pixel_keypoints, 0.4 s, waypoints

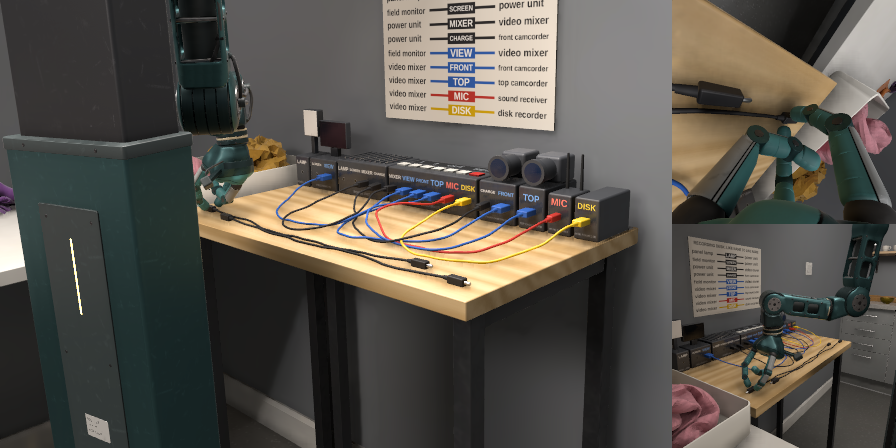R -242 -37 1506, -34 70 63, -57 -68 45, 27, tips 0 30 107, 15 9 152, -16 9 153. Base. Camera 355, -5 -97 -26

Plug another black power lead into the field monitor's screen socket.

R394406501384483502374463500t500499500i500500500m500500500 B500500500
